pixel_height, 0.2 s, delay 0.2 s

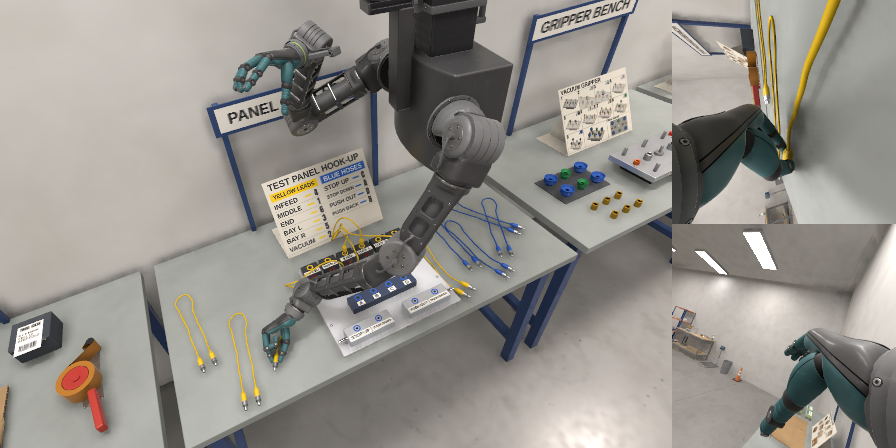R -185 373 818, -30 65 -70, -53 -72 -44, 96, tips 15 -12 123, 21 106 124, 4 106 125, -13 107 122. L -280 1097 607, -3 59 -81, 100 0 -4, 3, tips 15 -33 124, 16 -57 125, 7 -44 65, -10 -41 57. Base. Camera 1109, -6 68 73, 100 9 0

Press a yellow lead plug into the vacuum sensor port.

R265098736 L275343073502497500498t502488496i502510497m500499498r500499499 B500500500
